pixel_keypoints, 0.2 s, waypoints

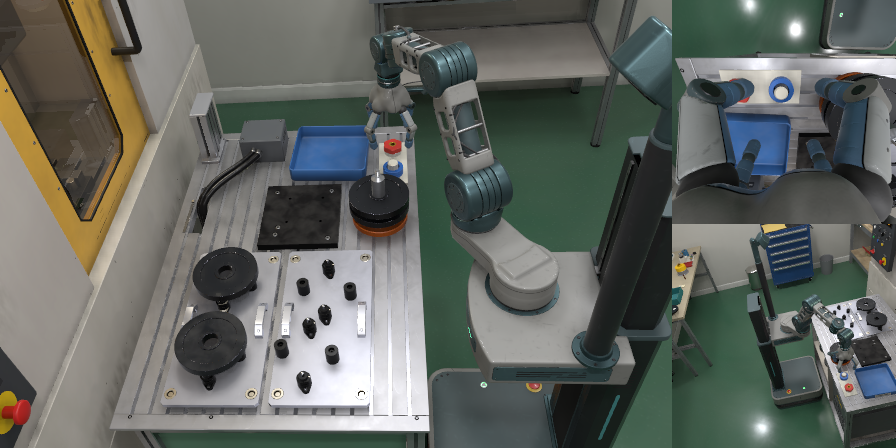R 151 -250 1730, 9 71 70, -74 52 -43, 109, tips 0 -63 157, 65 0 157, 0 65 157, -66 0 158. Base. Camera 1203, -9 -71 -70

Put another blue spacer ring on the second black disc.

R553321515569360513539390516t500505500i494500500m500494500r505500500 B500500500
